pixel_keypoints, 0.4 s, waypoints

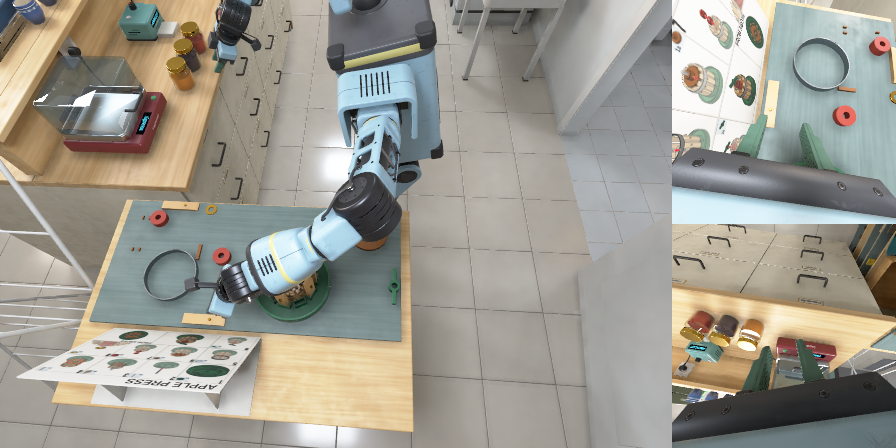R -376 -508 1184, -50 28 82, 21 96 -21, 34. L -303 186 935, -53 33 78, 17 -86 48, 46. Base. Camera 1051, -4 -45 -89

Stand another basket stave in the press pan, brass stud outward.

R391221501380249501382271501 L389625575379618565374655569 B500500500
